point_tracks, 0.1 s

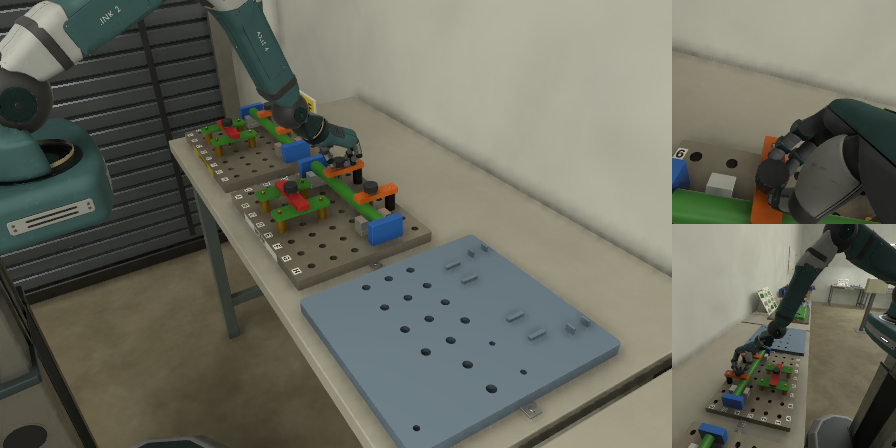R 8 -153 1293, -3 53 85, 98 -16 13, 19, tips 7 30 122, 25 66 126, 4 63 125. Base. Camera 1529, -6 -84 -54
0: (340.2, 125.5, 1.192)
1: (330.3, 160.7, 1.291)
2: (346.1, 158.4, 1.296)
3: (0.007, 0.030, 0.122)
4: (0.025, 0.066, 0.126)
5: (0.004, 0.063, 0.125)
base: (0.000, 0.000, 0.000)

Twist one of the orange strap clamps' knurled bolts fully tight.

0: (340.2, 125.9, 1.192)
1: (333.5, 160.3, 1.293)
2: (343.3, 158.9, 1.296)
3: (0.024, 0.053, 0.114)
4: (0.021, 0.049, 0.120)
5: (0.005, 0.051, 0.120)
